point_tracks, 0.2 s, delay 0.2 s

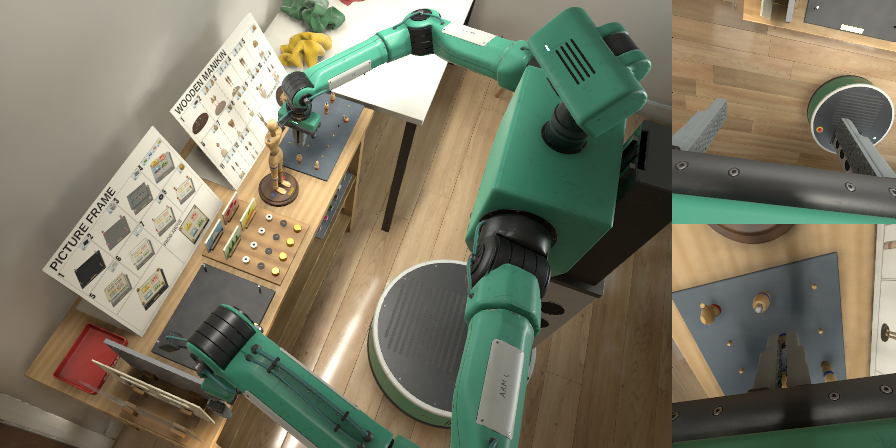R -106 -243 1516, -4 50 86, -91 -38 17, 6. L -159 258 868, -4 50 87, 36 -80 48, 110. Base. Camera 1252, 4 -50 -86
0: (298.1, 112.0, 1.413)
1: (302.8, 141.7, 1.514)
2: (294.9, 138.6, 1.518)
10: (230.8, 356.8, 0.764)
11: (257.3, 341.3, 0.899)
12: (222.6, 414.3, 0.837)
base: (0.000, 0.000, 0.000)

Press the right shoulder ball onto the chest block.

0: (292.1, 96.6, 1.323)
1: (296.7, 128.9, 1.424)
2: (290.1, 126.4, 1.428)
10: (231.1, 356.9, 0.764)
11: (257.5, 341.4, 0.899)
12: (222.8, 414.5, 0.837)
